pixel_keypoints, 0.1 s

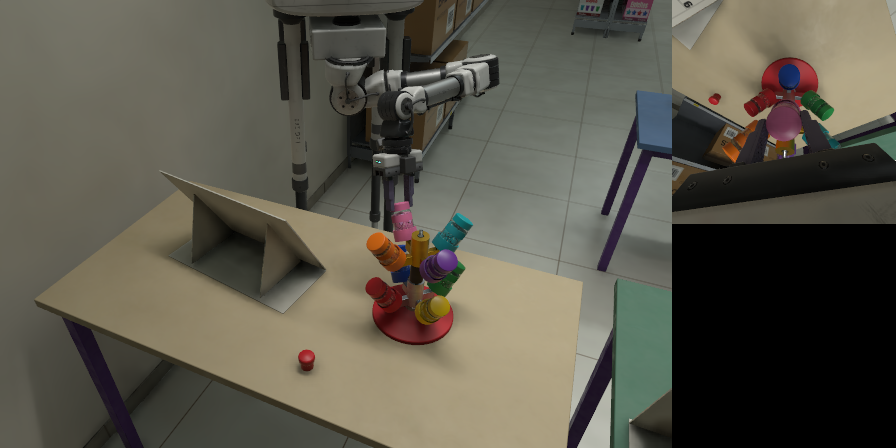R 149 -48 1179, 7 96 27, 84 -20 51, 45. Base. Camera 926, -2 -81 -59

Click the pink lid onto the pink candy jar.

R560392500548473497574463503 B500500500
